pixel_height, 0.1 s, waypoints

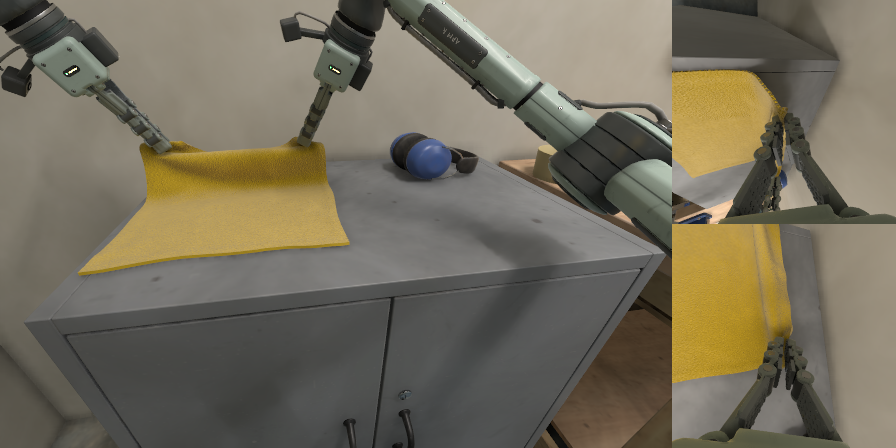R -52 119 533, -42 85 31, 17 -26 95, 4. L -297 118 488, 30 85 43, -47 -26 84, 4. Camera 221, 0 50 87, 100 0 0

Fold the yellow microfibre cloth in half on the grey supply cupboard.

R308133113512477493502 L143138115509523510496
